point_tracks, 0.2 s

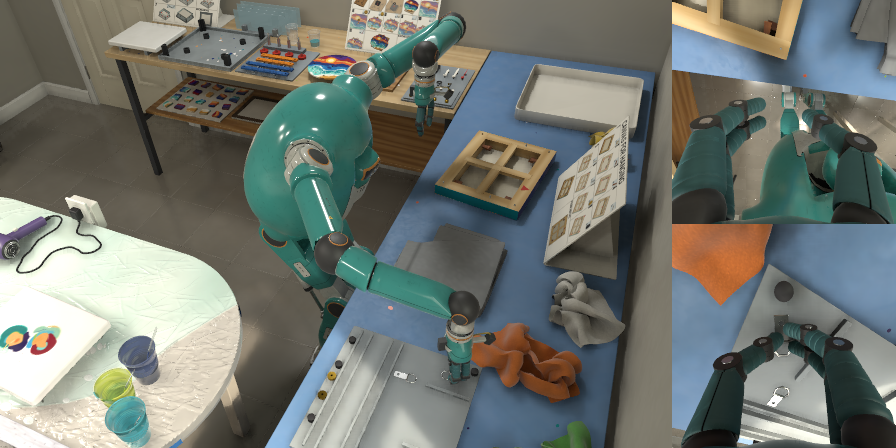R 283 351 1381, 7 74 67, 13 66 -74, 2, tips 0 -9 146, 12 7 147, -12 12 147. L 266 -298 1764, 7 74 67, -34 65 -68, 40, tips 0 29 146, 12 -28 147, -12 -28 147. Base. Camera 2027, -7 -74 -67
0: (457.3, 339.8, 1.301)
1: (452.3, 366.7, 1.389)
2: (454.8, 374.3, 1.373)
3: (0.000, -0.009, 0.146)
4: (0.012, 0.007, 0.147)
5: (-0.012, 0.012, 0.147)
10: (423.4, 89.9, 1.683)
11: (419.8, 130.4, 1.744)
12: (424.6, 119.8, 1.784)
13: (0.000, 0.029, 0.146)
14: (0.012, -0.028, 0.147)
15: (-0.012, -0.028, 0.147)
base: (0.000, 0.000, 0.000)

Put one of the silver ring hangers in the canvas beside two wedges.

0: (457.7, 338.2, 1.298)
1: (452.7, 365.5, 1.385)
2: (455.1, 372.6, 1.370)
3: (0.000, 0.001, 0.141)
4: (0.012, 0.000, 0.143)
5: (-0.012, 0.003, 0.144)
10: (423.4, 89.9, 1.683)
11: (419.8, 130.4, 1.743)
12: (424.6, 119.8, 1.784)
